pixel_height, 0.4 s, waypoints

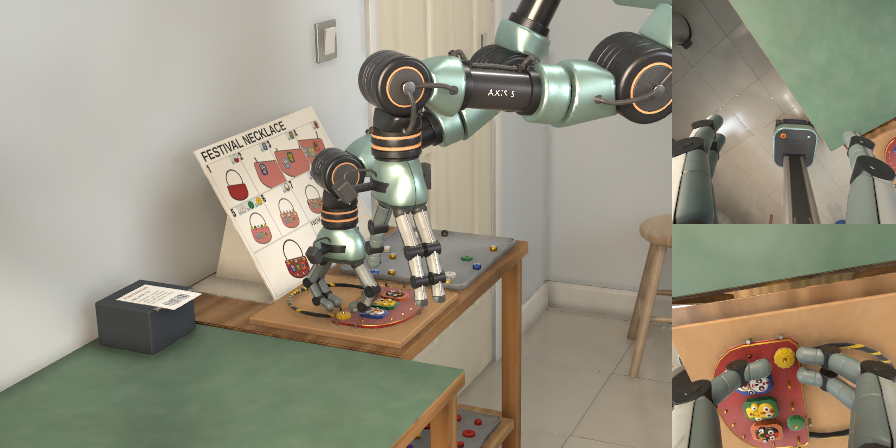R -16 670 1719, 0 100 0, -83 0 55, 24, tips 0 -21 129, 12 20 131, -12 20 131. L 59 456 1286, 0 100 0, -41 0 91, 126, tips 0 75 145, 12 -74 147, -12 -74 147. Base. Camera 699, -1 29 96, 100 4 0

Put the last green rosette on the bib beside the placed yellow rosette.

R395276041500481500499t500501500i500499500m500500500 L400272243 B500500500
